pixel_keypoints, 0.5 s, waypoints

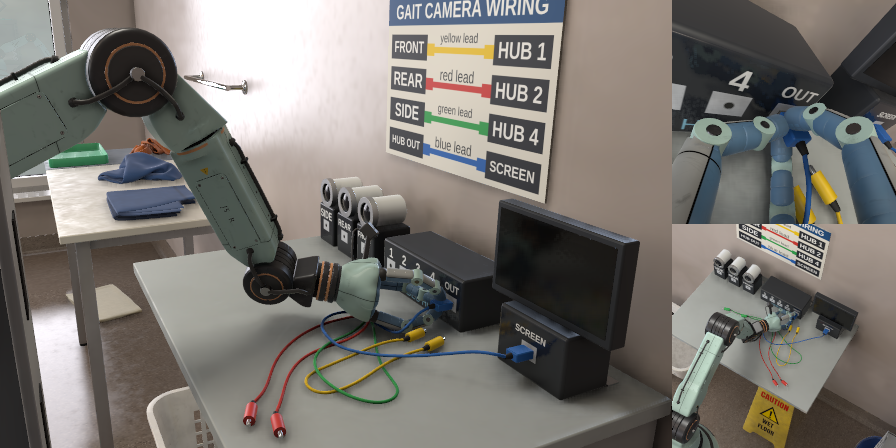R 150 116 942, 98 18 3, -1 26 -97, 3, tips 0 -4 141, 10 3 145, -12 5 145. Base. Camera 427, 0 -96 -29

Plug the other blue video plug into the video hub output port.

R523592499600610497602616502t500499500i501500500m499500500 B500500500
